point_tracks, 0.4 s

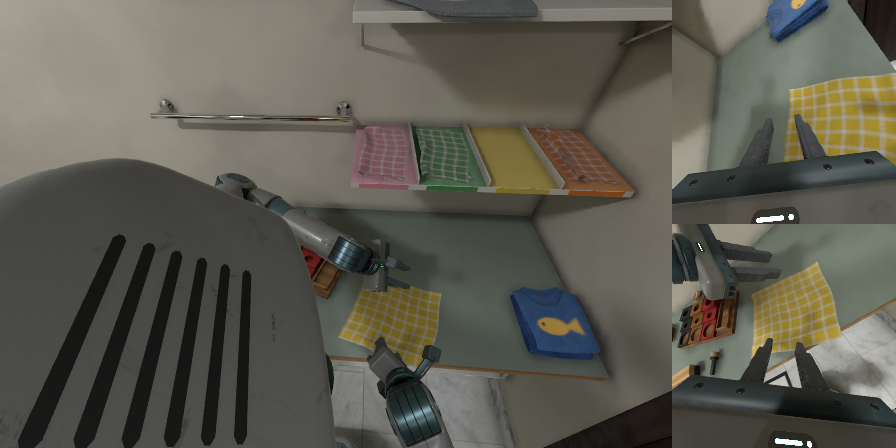R 126 307 749, 1 3 100, 71 70 -3, 42. L 200 154 897, 67 33 66, -11 93 -35, 40. Base. Camera 834, -3 -71 -71
0: (396.1, 371.8, 0.629)
1: (377.9, 340.3, 0.750)
2: (396.2, 358.6, 0.748)
10: (380.2, 266.5, 0.817)
11: (403.6, 286.6, 0.886)
12: (404.3, 266.0, 0.907)
base: (0.000, 0.000, 0.000)

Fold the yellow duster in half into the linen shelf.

0: (392.9, 366.5, 0.635)
1: (375.8, 338.2, 0.757)
2: (396.4, 356.2, 0.752)
10: (382.4, 268.2, 0.811)
11: (405.1, 286.5, 0.885)
12: (401.2, 265.3, 0.913)
